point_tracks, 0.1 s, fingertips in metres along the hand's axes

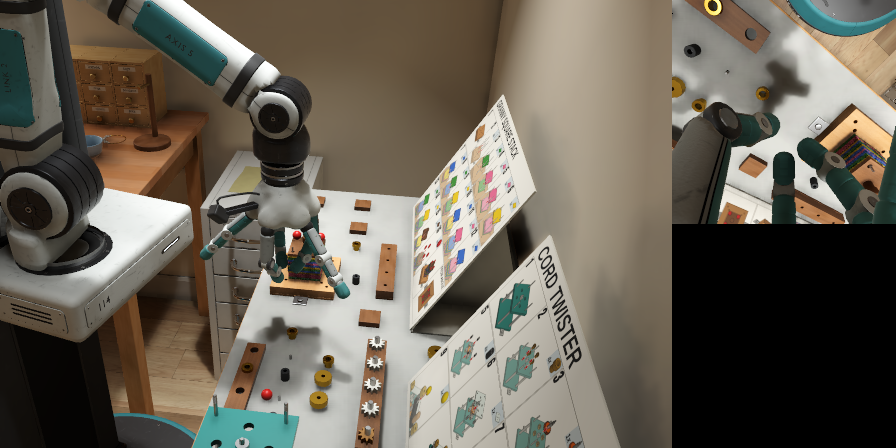R -78 65 981, -2 86 50, 39 -45 80, 22, tips 0 -19 146, 113 -37 129, 11 15 147, -11 15 147, -111 -36 131. Base. Camera 658, 3 -87 -49
0: (281.8, 195.6, 0.921)
1: (276.7, 273.3, 0.965)
2: (289.4, 259.2, 0.998)
3 thumb: (0.000, -0.019, 0.146)
4 index: (0.113, -0.037, 0.129)
5 middle: (0.011, 0.015, 0.147)
6 ring: (-0.011, 0.015, 0.147)
7 little: (-0.111, -0.036, 0.131)
base: (0.000, 0.000, 0.000)

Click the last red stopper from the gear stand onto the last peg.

0: (276.2, 213.9, 0.882)
1: (271.6, 294.6, 0.924)
2: (283.8, 279.2, 0.958)
3 thumb: (0.000, -0.018, 0.147)
4 index: (0.112, -0.037, 0.130)
6 ring: (-0.011, 0.015, 0.146)
7 little: (-0.113, -0.037, 0.128)
